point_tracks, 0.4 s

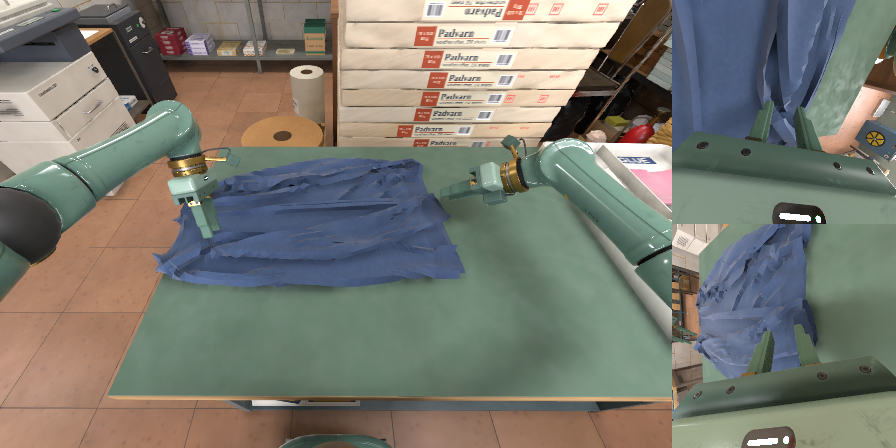R 270 -71 647, -62 17 76, 78 13 61, 30. L -270 10 590, 15 92 37, 6 36 -93, 30. Base. Head 0 50. Camera 1343, 0 -64 -77
0: (504.9, 177.8, 0.556)
1: (443.6, 190.9, 0.632)
2: (454.7, 195.0, 0.662)
10: (190.7, 172.6, 0.546)
11: (205.4, 232.1, 0.567)
12: (214.0, 223.3, 0.613)
base: (0.000, 0.000, 0.000)
head: (-0.001, 0.873)

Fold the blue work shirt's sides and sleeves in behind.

0: (514.5, 173.9, 0.541)
1: (450.5, 187.7, 0.618)
2: (461.6, 192.1, 0.648)
10: (186.8, 165.6, 0.534)
11: (202.7, 226.3, 0.558)
12: (211.5, 217.2, 0.604)
